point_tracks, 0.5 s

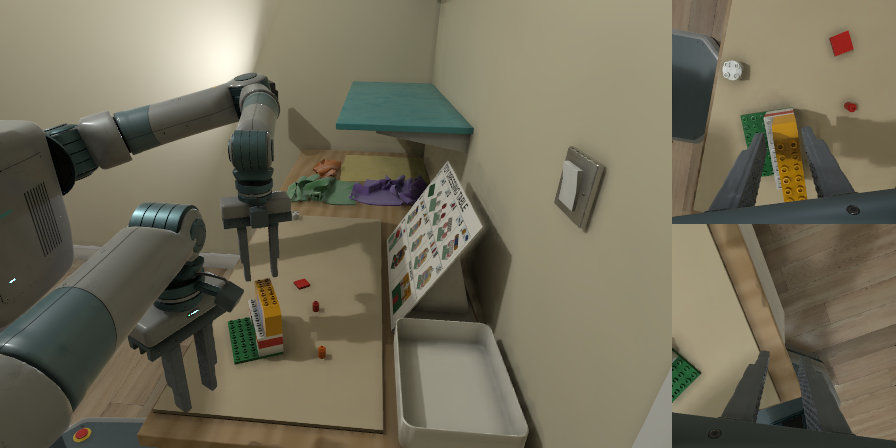R -204 243 607, -2 90 44, -55 36 -75, 36. L -156 99 862, -2 90 44, 95 -13 29, 44. Base. Camera 1384, 2 -90 -44
0: (183.5, 324.2, 0.554)
1: (210.0, 377.1, 0.628)
2: (179.2, 402.1, 0.586)
10: (255.9, 218.4, 0.809)
11: (275.0, 268.3, 0.871)
12: (244.3, 273.2, 0.853)
base: (0.000, 0.000, 0.000)

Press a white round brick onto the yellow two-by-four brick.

0: (183.1, 323.7, 0.555)
1: (209.7, 376.7, 0.628)
2: (178.9, 401.7, 0.586)
10: (223.5, 218.0, 0.868)
11: (245.3, 266.3, 0.924)
12: (212.3, 267.8, 0.916)
